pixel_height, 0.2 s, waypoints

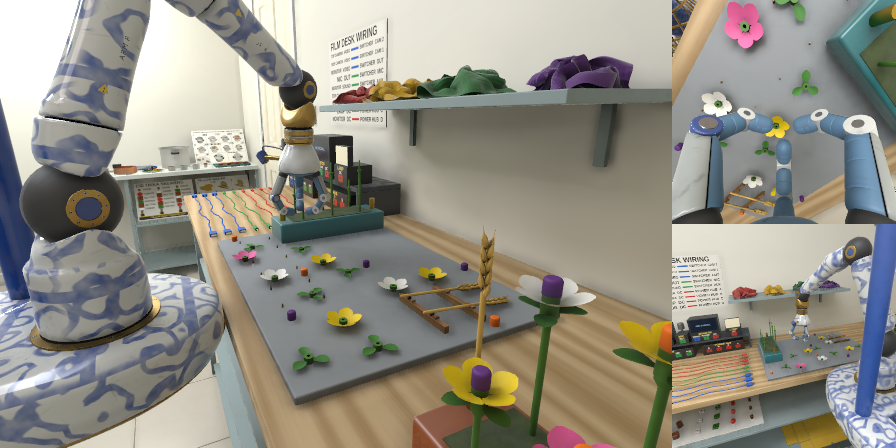R -82 207 808, -4 100 5, 81 0 59, 25, tips 0 -22 132, 17 10 132, -17 10 132. Base. Camera 323, -1 28 96, 100 3 0

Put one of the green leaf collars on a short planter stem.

R301224080502510500498t500501500i500500500m500500500 B500500500
